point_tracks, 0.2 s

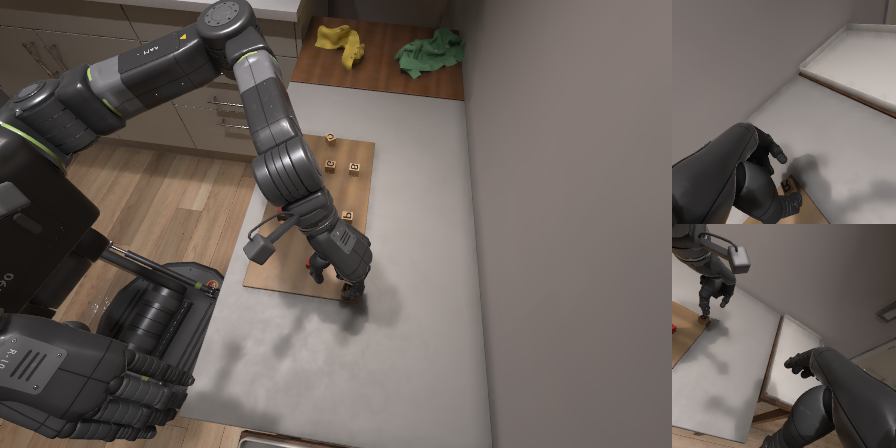R -224 159 349, -2 49 87, 95 29 -14, 96, tips 15 -12 123, 21 106 124, 4 106 125, -13 107 122, -28 104 102. L -2 103 525, -16 58 80, -90 -42 12, 25, tips 15 -19 124, 15 -74 126, 7 -44 74, -10 -40 66, -21 -39 60. Camera 638, 2 -49 -87
0: (52.1, 351.9, 0.244)
1: (91.4, 347.2, 0.357)
2: (180.4, 384.4, 0.341)
3: (0.015, -0.012, 0.123)
4: (0.021, 0.106, 0.124)
5: (0.004, 0.106, 0.125)
6: (-0.013, 0.107, 0.122)
7: (-0.028, 0.104, 0.102)
10: (347.5, 247.2, 0.430)
11: (321.7, 278.5, 0.528)
12: (345.6, 290.2, 0.522)
13: (0.015, -0.019, 0.124)
14: (0.015, -0.074, 0.126)
15: (0.007, -0.044, 0.074)
16: (-0.010, -0.040, 0.066)
17: (-0.021, -0.039, 0.060)

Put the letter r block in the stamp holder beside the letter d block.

0: (51.8, 351.6, 0.244)
1: (91.4, 347.0, 0.357)
2: (180.2, 384.1, 0.341)
10: (351.2, 242.1, 0.427)
11: (330.9, 270.5, 0.532)
12: (354.9, 280.8, 0.526)
17: (-0.022, -0.039, 0.059)
